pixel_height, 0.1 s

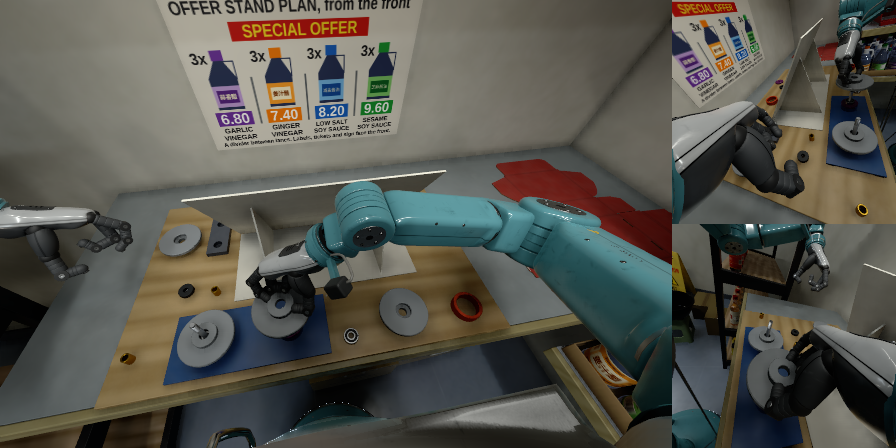R -93 402 164, -12 93 -36, -94 1 34, 24, tips 16 20 106, 16 73 108, 6 45 63. L -396 362 227, 35 88 -31, -65 0 -76, 26, tips 16 -18 107, 17 -76 107, 6 -44 74. Base. Camera 526, 0 75 66, 100 0 0

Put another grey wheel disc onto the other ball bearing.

R281308117501500500485t500507498i501493498m500500500 L107262164500500500499t500500500i500500500
